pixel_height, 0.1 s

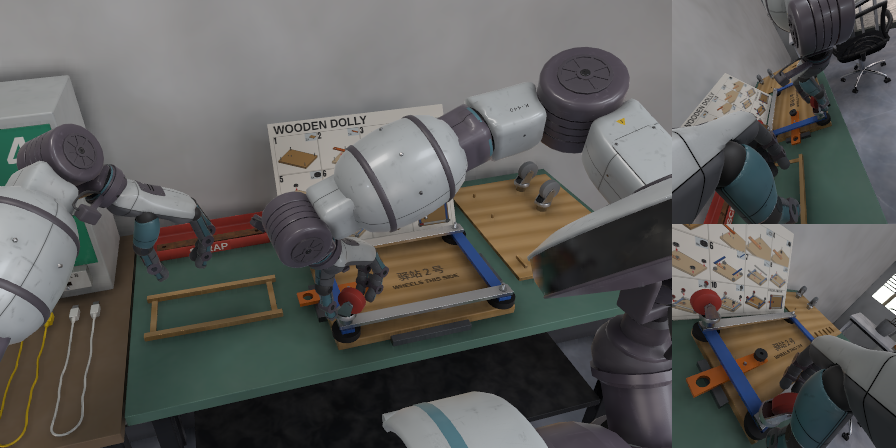R 4 662 719, 0 100 0, 74 0 68, 59, tips 21 19 153, 29 97 154, 6 99 154. L -273 557 701, 0 100 0, -83 0 -56, 42, tips 21 -27 153, 29 -90 155, 5 -89 155. Base. Camera 771, -1 57 82, 100 3 0

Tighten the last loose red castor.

R347298110500500500502t500499500i500501500m500500500 L179262214500500500499t500500500i500500499m500500500 B500500500
